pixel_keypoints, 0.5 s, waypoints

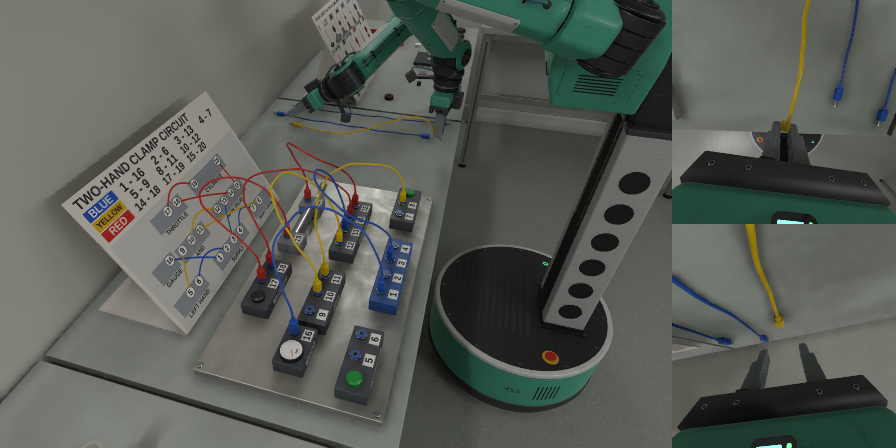R -119 -344 1375, -74 25 63, -40 60 -70, 44. L 275 -247 1222, 0 76 65, 42 -59 69, 12. Base. Camera 684, -1 -76 -65

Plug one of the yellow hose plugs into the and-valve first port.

R489324520464342514458352525 L608297500602358497601364503 B500500500
